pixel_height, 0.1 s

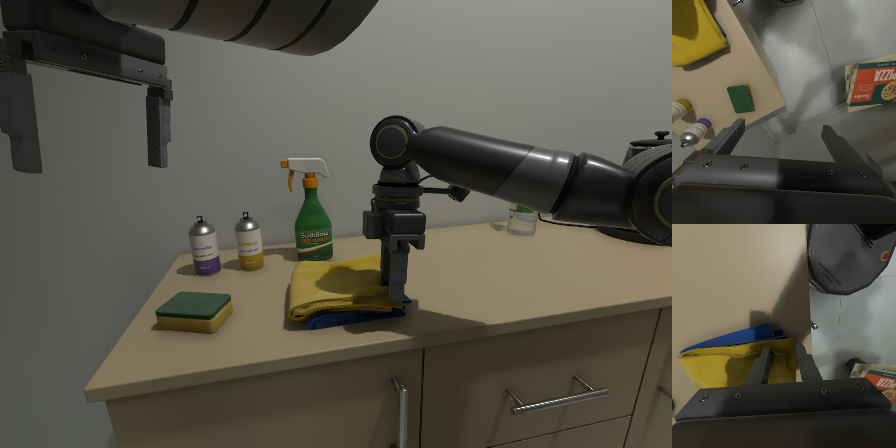R 73 235 445, -6 99 -8, 13 -7 -99, 36. L -226 20 324, -15 99 -4, -37 -9 -92, 110. Camera 286, -1 29 96, 100 4 0

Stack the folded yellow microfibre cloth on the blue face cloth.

R391283056 L103156266
